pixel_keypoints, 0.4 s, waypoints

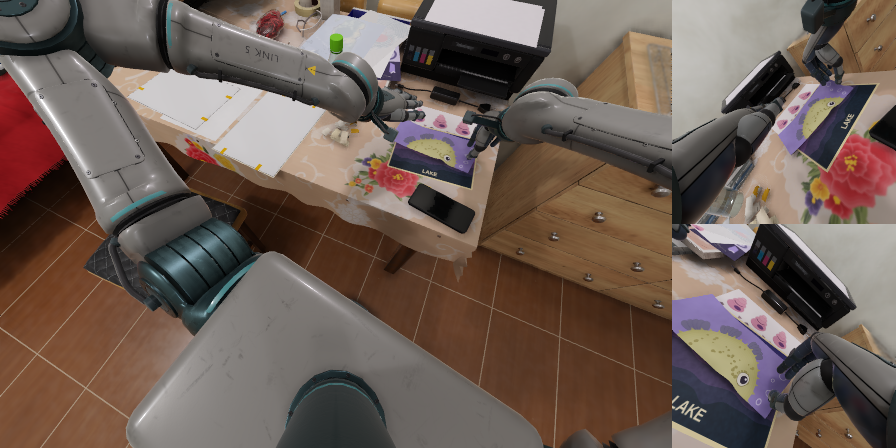R 344 -190 586, 0 41 91, 37 -84 39, 26, tips 16 27 122, 21 68 123, 3 68 123, -12 69 120, -27 71 108. L 123 -211 549, 12 31 94, -69 70 -15, 26, tips 55 -104 74, 27 -141 91, 4 -150 97, -17 -141 93, -40 -120 81. Camera 1264, 0 -42 -91

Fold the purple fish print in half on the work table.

R661337541630402537633387531t499502500i500499500m501498500r500498500l500498500 L557302501545374502556358500t499500500i500500501m500500500r499499499l500500500
